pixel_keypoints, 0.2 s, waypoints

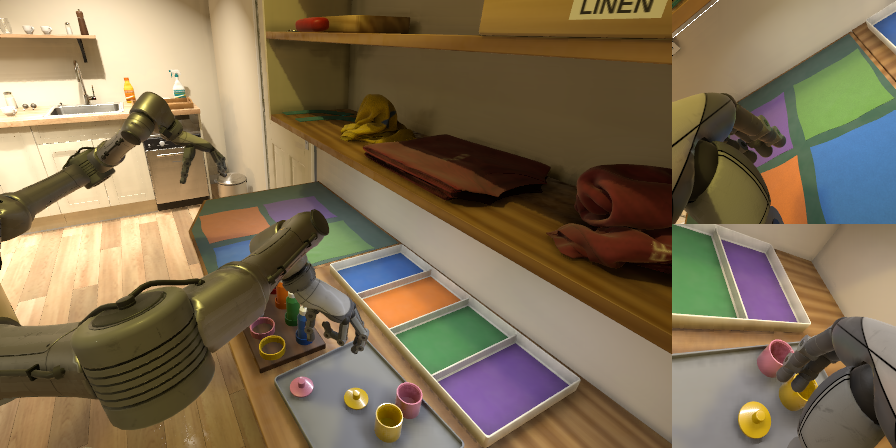R -5 233 749, -2 89 45, 96 15 -24, 77, tips 11 4 134, 26 97 136, 7 97 135, -11 44 71. L -405 -146 1128, -2 89 46, -78 27 -56, 104, tips 9 10 133, 25 -112 135, 7 -113 135, -11 -113 131. Base. Camera 699, 2 -89 -46

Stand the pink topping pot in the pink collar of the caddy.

R523613484496675487546693484t500500500i500500500m500500500r500500500 L362370500348434500387422500 B500500500
